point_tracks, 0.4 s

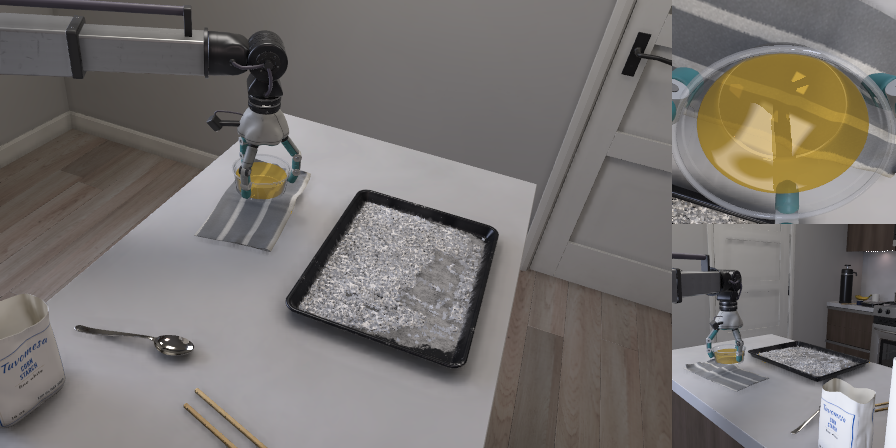R -147 -94 1166, -11 80 59, 37 -52 77, 103, tips 0 -61 147, 49 31 147, -50 32 147. Camera 1612, 11 -80 -59
0: (262.8, 120.8, 1.095)
1: (245.5, 190.4, 1.118)
2: (274.4, 161.9, 1.213)
3: (0.000, -0.061, 0.147)
4: (0.049, 0.031, 0.147)
5: (-0.050, 0.032, 0.147)

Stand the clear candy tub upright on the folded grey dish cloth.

0: (261.4, 117.0, 1.107)
1: (246.2, 184.1, 1.137)
2: (271.3, 159.4, 1.220)
3: (0.000, -0.056, 0.147)
4: (0.035, 0.026, 0.147)
5: (-0.036, 0.026, 0.146)
